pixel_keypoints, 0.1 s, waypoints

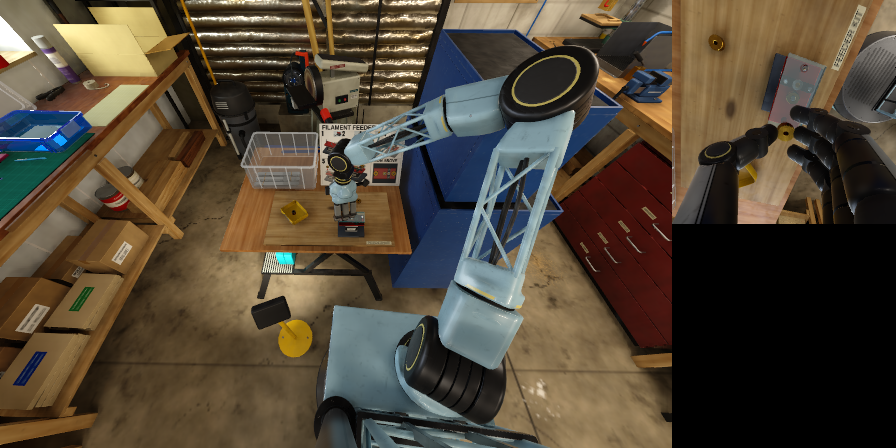R 24 -53 932, 0 58 82, 24 79 -56, 20, tips 0 -20 175, 30 16 177, 0 23 179, -30 16 177. Camera 871, 0 -57 -82

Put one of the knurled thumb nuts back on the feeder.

R505450502504476498506484506t500504499i500501500m500493498r500501500
